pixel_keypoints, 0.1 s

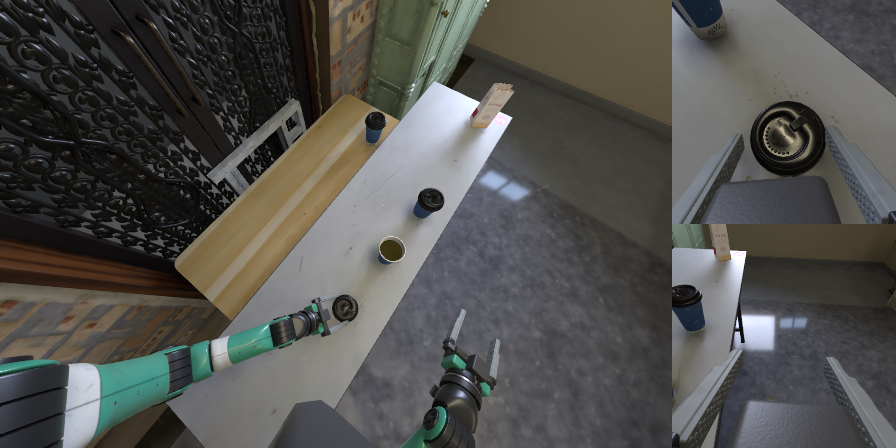R 334 248 528, 62 -41 67, 71 66 -26, 80. L 13 291 763, 62 7 78, 34 88 -34, 80. Base. Camera 1619, 0 -36 -93

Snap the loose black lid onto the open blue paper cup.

R627720500 L490635517518643516508600515
